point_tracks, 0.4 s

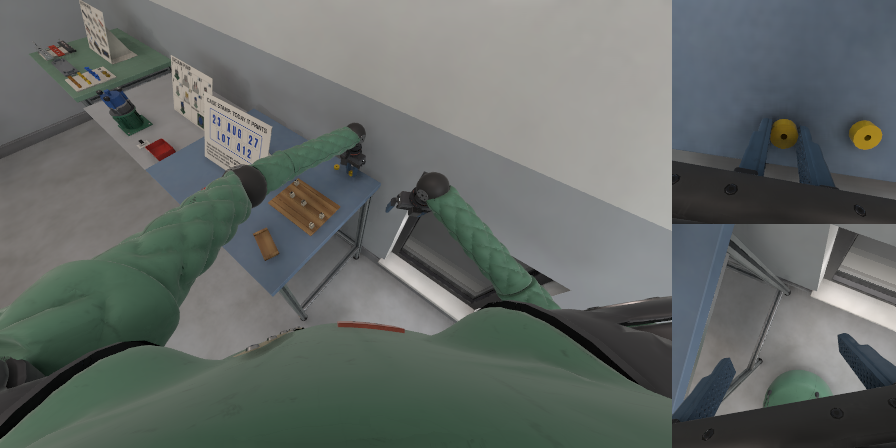R 253 -47 839, -11 27 96, 99 14 7, 110. L 74 -245 1066, 0 53 85, -74 -58 35, 26. Base. Camera 798, 0 -52 -85
0: (417.2, 198.4, 0.724)
1: (385.7, 208.1, 0.834)
2: (419.2, 212.9, 0.844)
10: (352.2, 151.4, 0.964)
11: (346.8, 169.1, 1.074)
12: (354.2, 173.9, 1.057)
base: (0.000, 0.000, 0.000)

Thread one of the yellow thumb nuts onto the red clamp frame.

0: (417.3, 198.4, 0.724)
1: (385.7, 208.0, 0.835)
2: (419.3, 212.9, 0.844)
10: (345.6, 143.5, 0.911)
11: (341.3, 163.8, 1.019)
12: (347.8, 167.1, 1.008)
